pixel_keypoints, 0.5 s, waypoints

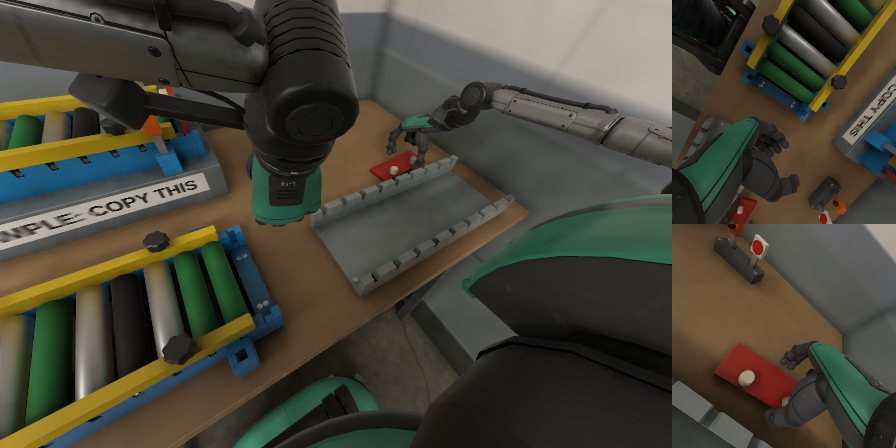R 182 -179 648, -9 64 77, -62 -64 46, 70, tips 15 4 125, 24 90 126, 6 90 125, -10 40 66, -21 39 60. L -99 -64 338, -33 -39 86, 4 -92 -40, 42, tips 15 -18 124, 21 -75 125, 4 -75 125, -13 -76 122, -28 -78 109. Base. Head -32 42. Camera 1246, 9 -63 -77

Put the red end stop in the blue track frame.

R579345525578422519551394523t500500500i501500500m500500500l501500499 L438472500427399503430460497t500500500i500500500m500500500r500499500l500500500
